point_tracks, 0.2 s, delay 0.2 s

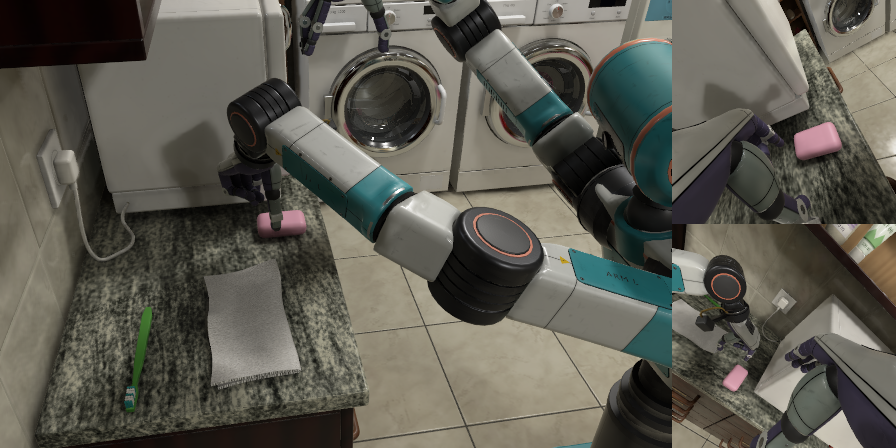R 14 -263 912, 0 83 56, -99 9 -13, 93, tips 15 -10 122, 21 103 119, 4 105 123, -13 105 119, -28 101 98. L -110 -23 946, 7 84 53, 48 44 -76, 42, tips 15 -5 122, 15 -89 122, 7 -36 87, -8 -31 78, -18 -32 70. Camera 592, 0 -83 -56
0: (344.7, -41.8, 0.844)
1: (381.5, 42.8, 0.919)
2: (306.2, 47.0, 0.904)
3: (0.015, -0.010, 0.122)
4: (0.021, 0.103, 0.119)
5: (0.004, 0.105, 0.123)
6: (-0.013, 0.105, 0.119)
7: (-0.028, 0.101, 0.098)
10: (252.2, 136.5, 0.882)
11: (271.5, 217.1, 0.922)
12: (255.7, 199.9, 0.970)
13: (0.015, -0.005, 0.122)
14: (0.015, -0.089, 0.122)
15: (0.007, -0.036, 0.087)
16: (-0.008, -0.031, 0.078)
17: (-0.018, -0.032, 0.070)

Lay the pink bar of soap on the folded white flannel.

0: (344.6, -41.8, 0.844)
1: (381.5, 42.8, 0.919)
2: (306.2, 47.0, 0.904)
10: (269.8, 126.5, 0.914)
11: (277.9, 205.9, 0.956)
12: (272.8, 186.0, 1.007)
14: (0.015, -0.090, 0.122)
